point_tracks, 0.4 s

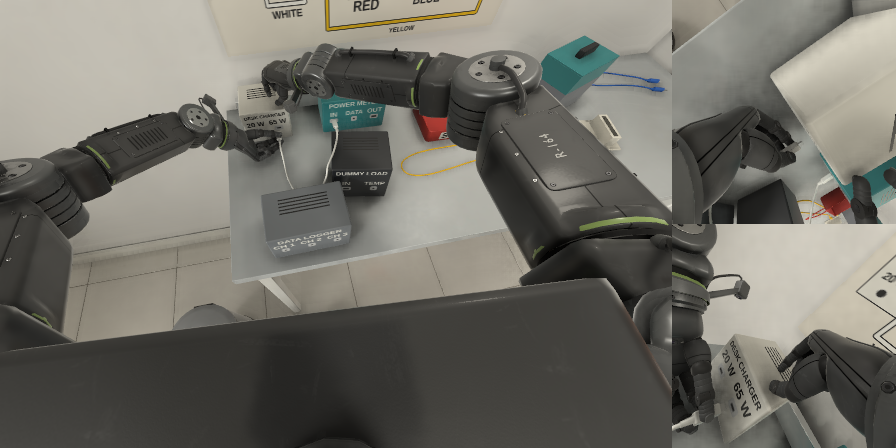R -152 -309 640, -31 18 93, -72 -69 -10, 7, tips 13 26 104, 13 53 106, 6 37 63, -8 34 56, -18 33 50. L -150 -224 678, 92 -31 24, 9 -44 -89, 3, tips 12 -32 105, 20 -47 105, 4 -48 105, -8 -36 47, -18 -35 43. Base. Head -7 64. Camera 558, 0 -43 -90
0: (277.6, 58.6, 0.527)
1: (276.6, 100.3, 0.641)
2: (268.5, 92.2, 0.638)
3: (0.013, 0.026, 0.104)
4: (0.013, 0.053, 0.106)
5: (0.006, 0.037, 0.063)
6: (-0.008, 0.034, 0.056)
7: (-0.018, 0.033, 0.050)
10: (229.8, 147.4, 0.649)
11: (276.5, 132.9, 0.668)
12: (277.5, 139.3, 0.689)
13: (0.012, -0.032, 0.105)
14: (0.020, -0.047, 0.105)
15: (0.004, -0.048, 0.105)
16: (-0.008, -0.036, 0.047)
17: (-0.018, -0.035, 0.043)
base: (0.000, 0.000, 0.000)
head: (-0.120, 1.121)

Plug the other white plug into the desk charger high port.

0: (278.3, 63.5, 0.536)
1: (277.3, 103.8, 0.649)
2: (269.1, 95.6, 0.646)
3: (0.013, 0.025, 0.105)
4: (0.012, 0.053, 0.105)
5: (0.005, 0.037, 0.063)
10: (230.0, 147.4, 0.649)
11: (276.8, 133.3, 0.669)
12: (277.6, 139.0, 0.687)
13: (0.015, -0.053, 0.095)
14: (0.018, -0.036, 0.101)
15: (0.004, -0.039, 0.100)
